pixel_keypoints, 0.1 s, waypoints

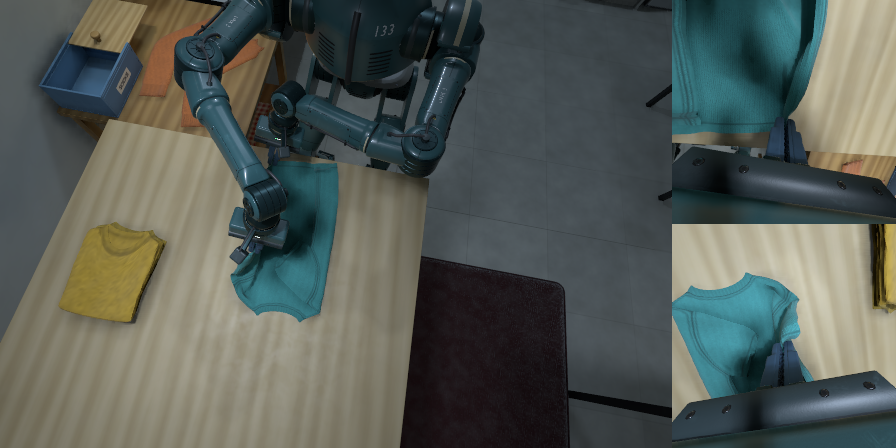R -182 52 793, -28 45 85, -95 -27 -17, 4. L -166 -170 929, -31 47 83, -94 -25 -21, 3. Base. Camera 884, 4 -33 -94

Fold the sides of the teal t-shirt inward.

R436500511434539508421534505 L449357504437403503442405502 B500500500
